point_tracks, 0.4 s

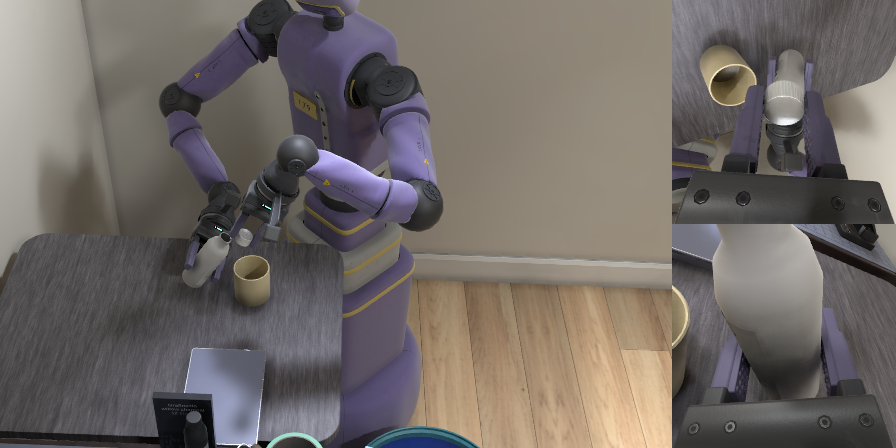R -236 80 1607, -13 73 -67, -83 -45 -33, 41. L -147 18 1471, -50 68 54, -86 -45 -23, 25. Camera 1211, 3 -74 -67
0: (216.8, 218.6, 1.687)
1: (217.1, 275.3, 1.617)
2: (186.6, 260.3, 1.597)
10: (278.8, 181.8, 1.407)
11: (232.2, 227.7, 1.466)
12: (257.0, 240.1, 1.477)

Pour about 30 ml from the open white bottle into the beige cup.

0: (219.0, 218.8, 1.687)
1: (213.9, 275.0, 1.617)
2: (191.8, 259.1, 1.594)
10: (270.7, 169.1, 1.428)
11: (224.8, 215.5, 1.482)
12: (235.1, 221.5, 1.489)
